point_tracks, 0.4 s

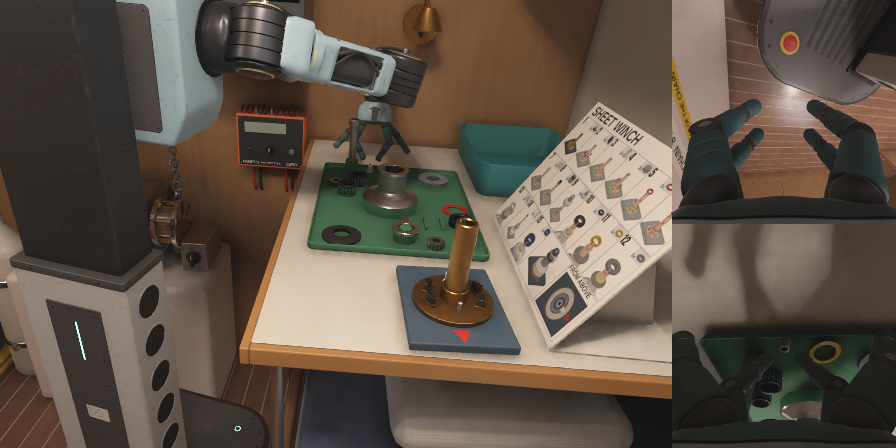R 90 -181 1271, -6 94 34, 99 9 -5, 112, tips 19 -92 115, 19 92 115, -19 20 131, -19 -20 131. L -556 290 1302, -12 95 29, 15 31 -94, 46, tips 19 31 131, 19 -31 131, -19 -31 131, -19 31 131. Base. Camera 1358, 5 -88 -47
0: (374.3, 105.2, 1.229)
1: (344.6, 150.7, 1.274)
2: (395.7, 154.8, 1.267)
3: (0.019, -0.092, 0.115)
4: (0.019, 0.092, 0.115)
5: (-0.019, 0.020, 0.131)
6: (-0.019, -0.020, 0.131)
10: (124.0, 291.9, 1.267)
11: (120.8, 339.9, 1.271)
12: (127.2, 326.8, 1.333)
13: (0.019, 0.031, 0.131)
14: (0.019, -0.031, 0.131)
15: (-0.019, -0.031, 0.131)
16: (-0.019, 0.031, 0.131)
base: (0.000, 0.000, 0.000)

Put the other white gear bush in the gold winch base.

0: (374.2, 110.5, 1.234)
1: (344.6, 155.7, 1.278)
2: (395.5, 159.6, 1.272)
5: (-0.019, 0.021, 0.131)
10: (124.0, 291.9, 1.266)
11: (120.8, 339.9, 1.271)
12: (127.2, 326.7, 1.333)
14: (0.019, -0.031, 0.132)
15: (-0.019, -0.031, 0.132)
16: (-0.019, 0.032, 0.132)
